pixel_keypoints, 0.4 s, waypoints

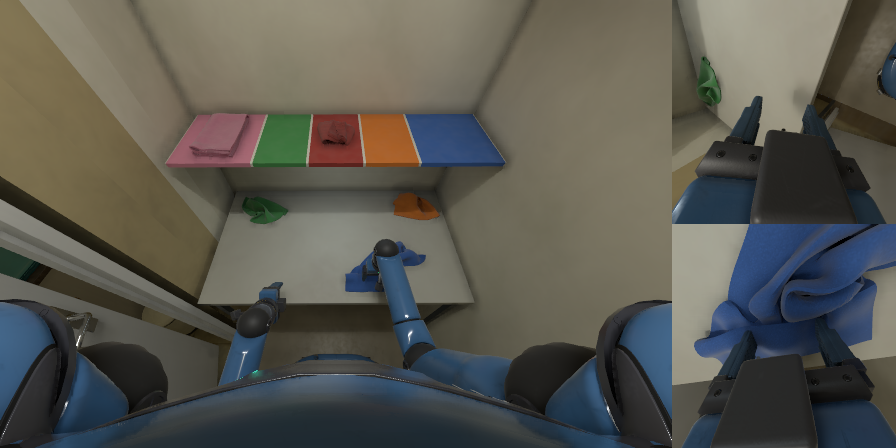R 159 214 899, -1 58 82, 100 1 0, 85. L -199 243 770, 0 -1 100, 0 100 1, 60. Base. Head 0 54. Camera 1697, 0 -58 -81

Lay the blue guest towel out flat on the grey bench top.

R526561501508580501537580501 L431625500442622500442587500 B500500500
